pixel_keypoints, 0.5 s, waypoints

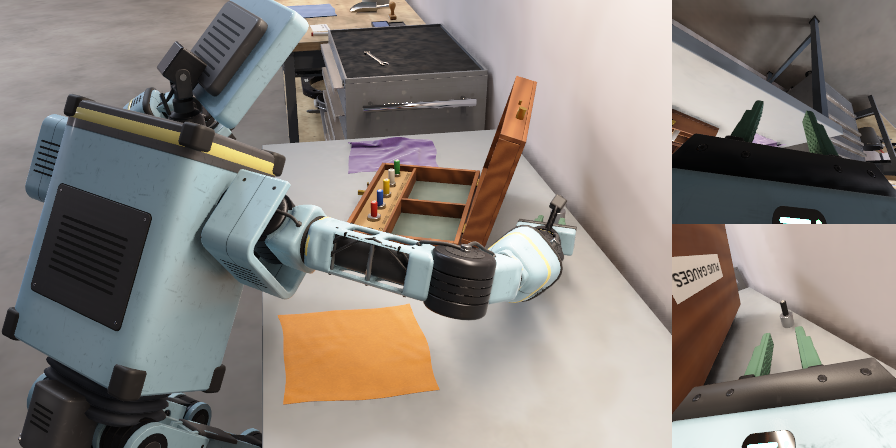R 445 -3 1520, 37 -29 88, 93 14 -35, 32. L -256 -169 1888, 46 63 63, -51 -39 76, 56. Base. Camera 794, -4 -88 -47

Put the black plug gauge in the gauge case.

R713502554706476550731480552 L374352500 B500500500
